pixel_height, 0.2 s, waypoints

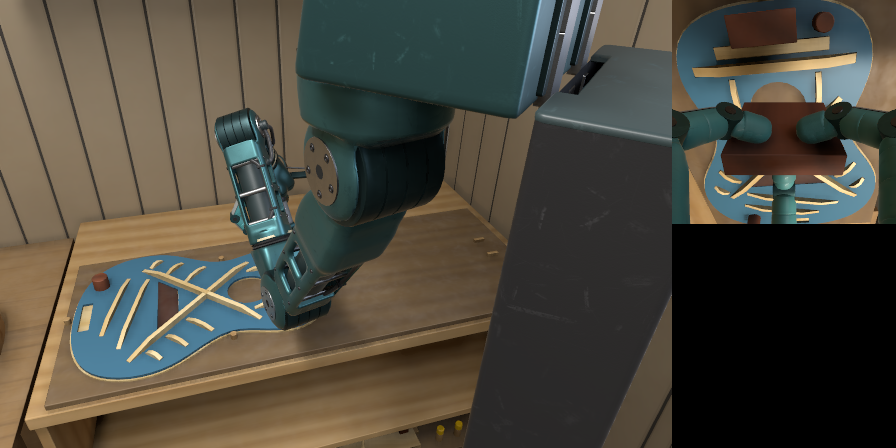R -123 512 805, 1 100 1, -33 1 -94, 23, tips 0 -19 135, 16 10 134, -19 11 135. Base. Camera 665, 0 52 85, 100 0 0

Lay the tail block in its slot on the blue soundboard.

R233240148500498500485t500502499i497497498m505496497 B500500500
